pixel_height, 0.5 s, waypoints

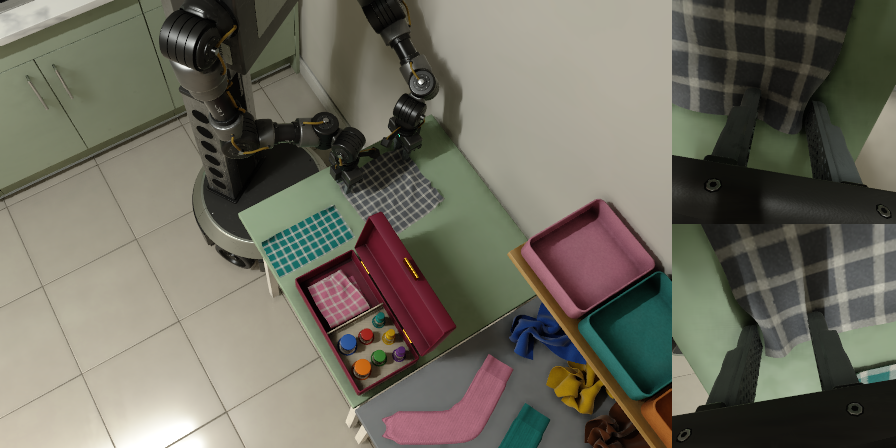R 83 1740 895, -2 100 -7, 52 -5 -85, 36. L 260 1740 1013, 1 100 -5, -51 4 86, 35. Base. Camera 1753, 3 91 40, 100 -3 0

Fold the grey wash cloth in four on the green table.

R343184013500500500494 L401150011499500499494 B500500500
